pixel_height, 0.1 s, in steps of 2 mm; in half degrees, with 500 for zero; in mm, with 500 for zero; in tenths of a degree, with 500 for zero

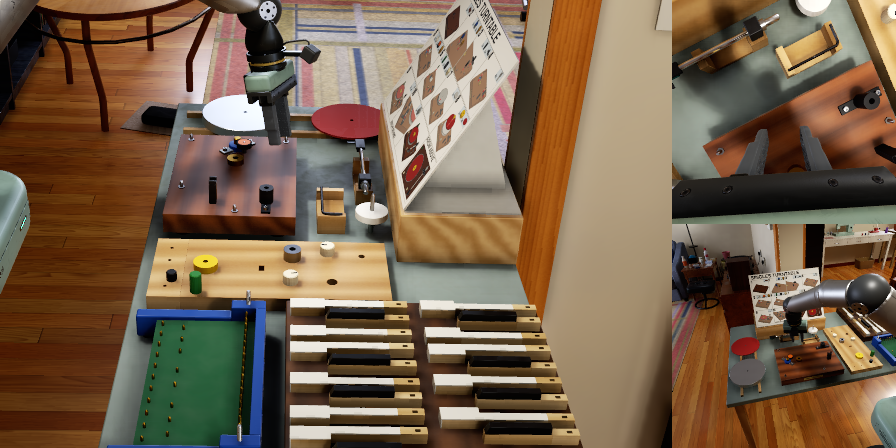R -62 798 1639, 18 97 -15, -35 -8 -93, 37. Base. Camera 1673, 2 51 86, 100 -5 0

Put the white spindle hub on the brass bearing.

R296139438501483506500
